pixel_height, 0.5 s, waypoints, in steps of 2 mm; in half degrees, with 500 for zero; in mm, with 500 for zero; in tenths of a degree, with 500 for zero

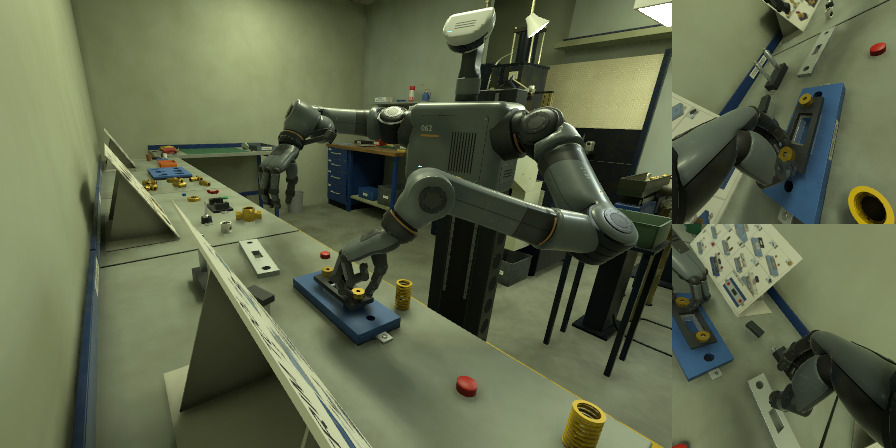R -128 195 777, 0 100 -1, -53 -1 -85, 32, tips 17 22 124, 26 71 125, 6 71 124, -13 40 67. L 53 309 554, 0 100 0, 99 0 -15, 20, tips 18 -32 123, 26 -69 125, 6 -67 124, -14 -42 56. Base. Camera 1232, 1 31 95, 100 -2 0

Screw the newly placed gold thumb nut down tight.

R281199519500500500499t500500500i500500500m500500500r500500500 L360288461501501499516t499509501i501494500m500492500r500502507
